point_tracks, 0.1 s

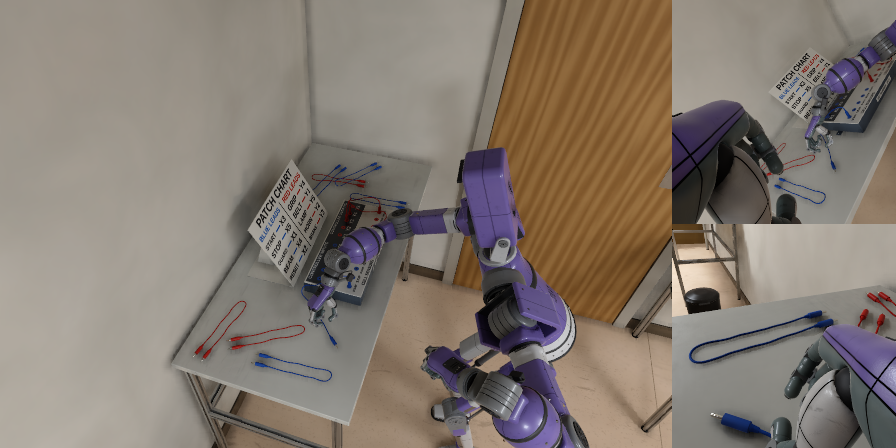R -33 341 1673, 24 91 33, -87 35 -35, 11, tips 17 29 106, 18 65 108, 7 44 74, -10 40 66. L 234 346 1139, -15 53 83, 56 74 -38, 11, tips 17 -28 107, 17 -66 108, 7 -44 74, -10 -40 66. Base. Camera 1466, -1 -71 -70
0: (316.5, 292.6, 1.634)
1: (329.2, 321.3, 1.679)
2: (321.3, 325.1, 1.668)
3: (0.017, 0.029, 0.106)
4: (0.018, 0.065, 0.108)
5: (0.007, 0.044, 0.074)
6: (-0.010, 0.040, 0.066)
10: (453.8, 356.2, 1.039)
11: (440.0, 377.9, 1.133)
12: (431.5, 366.4, 1.144)
13: (0.017, -0.028, 0.107)
14: (0.017, -0.066, 0.108)
15: (0.007, -0.044, 0.074)
16: (-0.010, -0.040, 0.066)
base: (0.000, 0.000, 0.000)

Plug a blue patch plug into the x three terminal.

0: (319.8, 298.5, 1.623)
1: (332.5, 327.2, 1.668)
2: (324.7, 331.0, 1.657)
4: (0.018, 0.065, 0.107)
13: (0.016, -0.029, 0.107)
14: (0.017, -0.065, 0.108)
16: (-0.010, -0.041, 0.065)
